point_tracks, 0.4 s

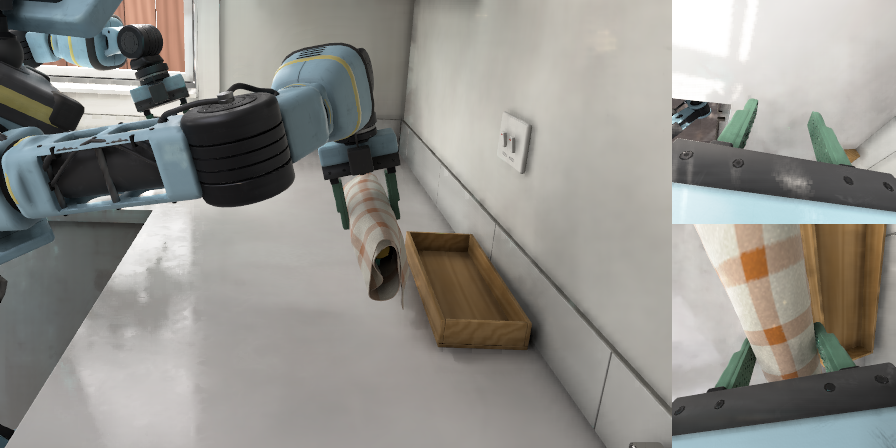R 51 -13 964, 19 92 33, 98 -19 -4, 64. L -339 -185 1375, 32 93 19, 93 -34 11, 60. Base. Camera 433, 6 -94 -33
0: (354.7, 137.0, 0.924)
1: (341.8, 220.0, 0.965)
2: (397.1, 209.2, 0.962)
10: (155.2, 81.7, 1.353)
11: (194.0, 130.1, 1.380)
12: (158.1, 142.4, 1.371)
base: (0.000, 0.000, 0.000)

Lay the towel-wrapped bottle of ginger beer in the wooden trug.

0: (355.3, 142.1, 0.886)
1: (344.4, 227.5, 0.927)
2: (395.6, 218.7, 0.922)
10: (155.3, 81.7, 1.352)
11: (194.0, 130.1, 1.380)
12: (158.1, 142.3, 1.370)
base: (0.007, 0.010, 0.042)
